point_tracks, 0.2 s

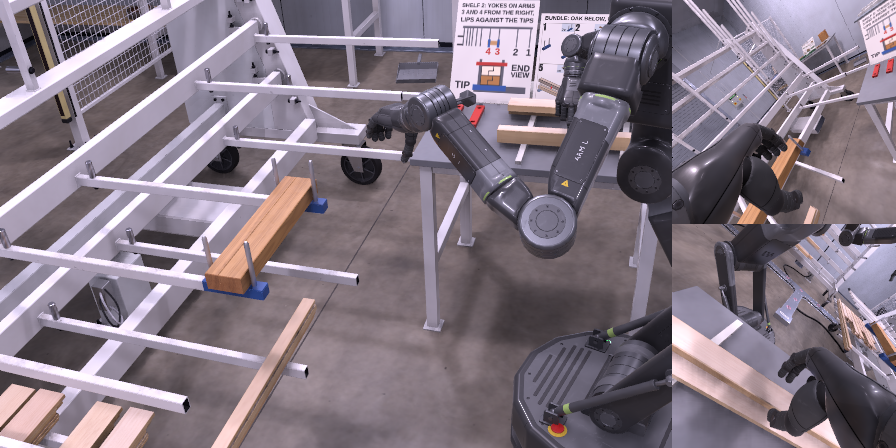R 692 -285 2148, 10 84 54, -35 54 -77, 46, tips 15 16 124, 24 77 125, 6 77 125, -10 40 66, -22 39 60. L 126 -167 1568, -8 64 77, 47 70 -53, 60, tips 15 -9 124, 21 -84 125, 4 -84 125, -12 -85 122, -27 -87 109. Base. Camera 1076, -10 -83 -54
0: (576.6, 86.1, 2.083)
1: (574.7, 119.9, 2.173)
2: (572.4, 129.8, 2.122)
3: (0.015, 0.016, 0.124)
4: (0.024, 0.077, 0.125)
5: (0.006, 0.077, 0.125)
6: (-0.010, 0.040, 0.066)
7: (-0.022, 0.039, 0.060)
10: (402.6, 101.2, 1.476)
11: (404.2, 156.6, 1.546)
12: (384.7, 132.5, 1.589)
13: (0.015, -0.009, 0.124)
14: (0.021, -0.084, 0.125)
15: (0.004, -0.084, 0.125)
16: (-0.012, -0.085, 0.122)
17: (-0.027, -0.087, 0.109)
base: (0.000, 0.000, 0.000)

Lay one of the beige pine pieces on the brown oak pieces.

0: (576.1, 93.0, 2.094)
1: (574.2, 126.2, 2.184)
2: (571.9, 136.3, 2.134)
6: (-0.011, 0.040, 0.066)
7: (-0.021, 0.039, 0.060)
10: (402.6, 101.1, 1.476)
11: (404.2, 156.7, 1.546)
12: (384.8, 132.5, 1.589)
